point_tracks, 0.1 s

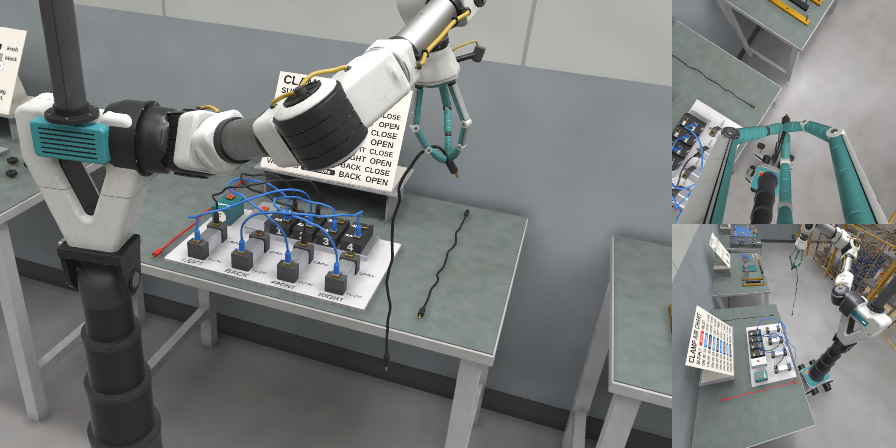R 206 -128 1224, 21 85 49, -30 53 -79, 2, tips 0 -6 200, 6 1 198, -7 7 200. Base. Camera 1803, 5 -87 -48
0: (437.7, 92.3, 1.165)
1: (447.7, 150.8, 1.233)
2: (445.7, 156.3, 1.215)
3: (0.000, -0.006, 0.200)
4: (0.006, 0.001, 0.198)
5: (-0.007, 0.007, 0.200)
base: (0.000, 0.000, 0.000)

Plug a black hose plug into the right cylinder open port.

0: (437.7, 92.2, 1.165)
1: (447.6, 151.0, 1.232)
2: (445.8, 155.9, 1.216)
3: (0.000, 0.002, 0.197)
4: (-0.002, -0.001, 0.196)
5: (0.003, -0.001, 0.195)
